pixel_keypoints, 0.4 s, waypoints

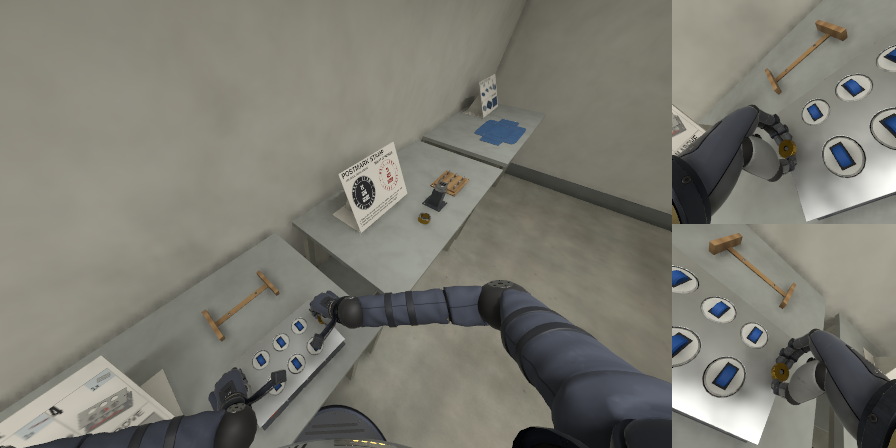R -44 306 727, 0 70 71, -71 -50 49, 23, tips 15 28 124, 24 66 125, 6 65 125, -10 40 65, -21 39 58. L -242 441 595, 0 70 71, 71 51 -49, 22, tips 15 -28 124, 23 -64 125, 6 -65 124, -10 -40 64, -21 -39 57. Base. Camera 799, 0 -70 -72

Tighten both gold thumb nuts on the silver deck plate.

R484614501485644504486632500t503527490i498484495m500486495r500500496l501500496 L394731503407753505411736501t502471489i498515495m500514495r500500495l500499497 B500500500
